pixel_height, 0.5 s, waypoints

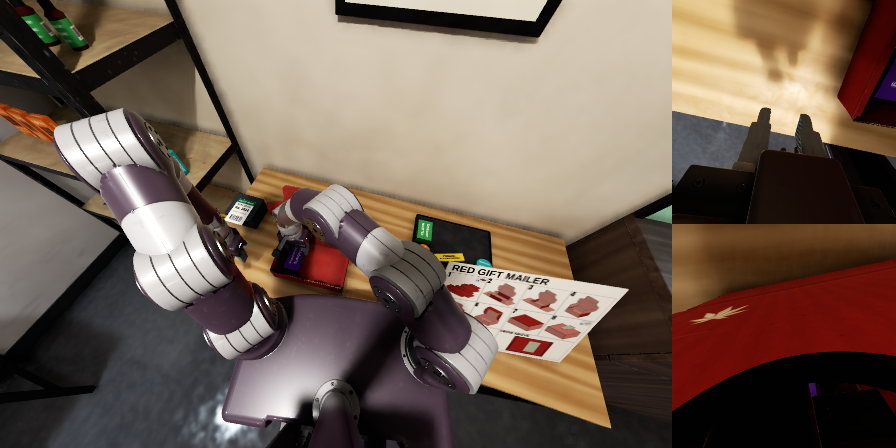R -140 754 364, 1 100 0, 97 -1 -24, 55. L -319 678 299, 0 100 0, 97 1 -24, 30. Base. Camera 806, 0 85 53, 100 0 0

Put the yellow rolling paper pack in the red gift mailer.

R298251021500500501515 L237256128500500500500 B500500500
